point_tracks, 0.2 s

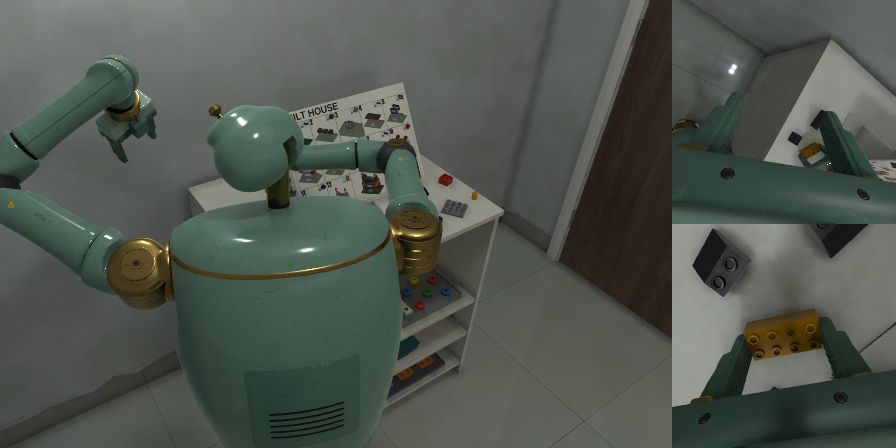R -148 10 1464, -2 79 61, 9 -61 79, 63. L -432 -172 1204, -11 45 89, 60 -68 42, 73. Base. Camera 926, 2 -79 -61
0: (276.7, 189.2, 1.391)
1: (276.2, 236.7, 1.431)
2: (281.4, 217.5, 1.497)
10: (123.1, 108.8, 1.098)
11: (151.8, 130.8, 1.224)
12: (119.6, 157.3, 1.185)
base: (0.000, 0.000, 0.000)

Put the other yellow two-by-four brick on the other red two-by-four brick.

0: (277.4, 183.6, 1.380)
1: (277.4, 230.3, 1.425)
2: (281.3, 213.2, 1.482)
10: (123.1, 108.8, 1.098)
11: (151.7, 130.8, 1.224)
12: (119.5, 157.4, 1.185)
